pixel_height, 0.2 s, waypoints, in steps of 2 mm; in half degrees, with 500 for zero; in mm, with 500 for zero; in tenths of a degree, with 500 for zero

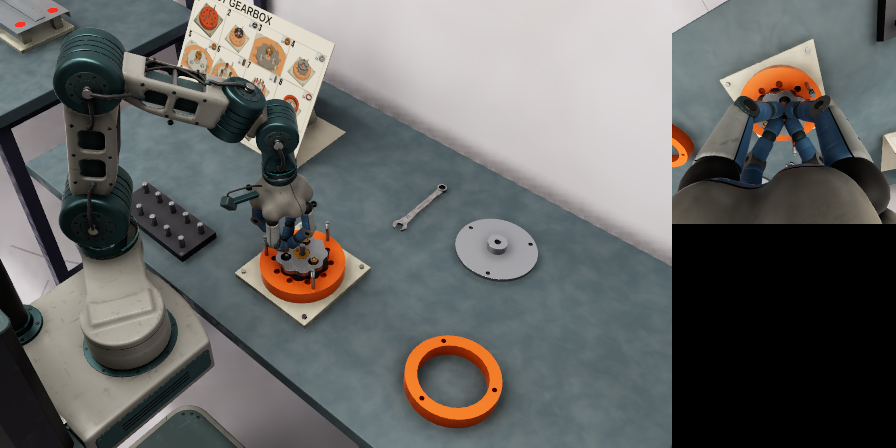R -92 993 918, 0 100 0, 31 0 95, 8, tips 0 -13 157, 14 0 157, 0 14 158, -14 0 158. Base. Camera 1966, 0 72 69, 100 0 0

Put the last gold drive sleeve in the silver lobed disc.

R284240483499499500492t500506497i492500496m500489495r509500495 B500500500
